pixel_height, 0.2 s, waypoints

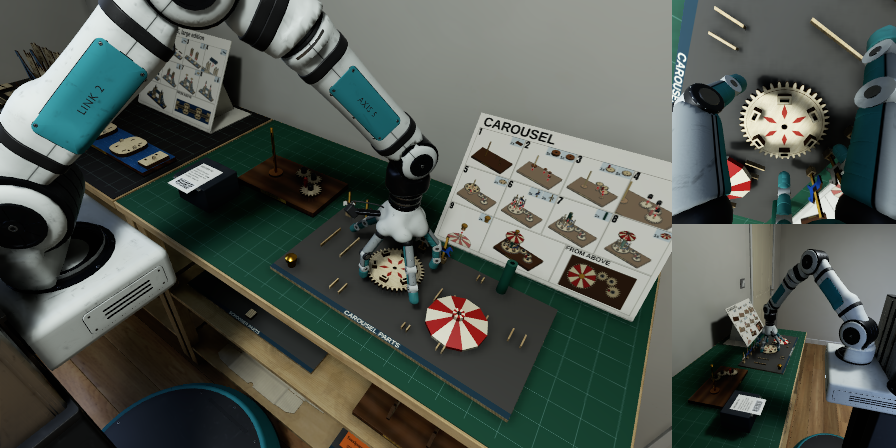R 131 593 586, 0 100 0, 89 0 46, 138, tips 0 -77 147, 113 -37 129, 45 62 147, -45 63 147, -111 -36 131. Base. Camera 644, 1 65 76, 100 -1 0

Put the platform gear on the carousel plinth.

R394266027500500500499t500501500i500500500m500500500r500499500l498500498 B500500500
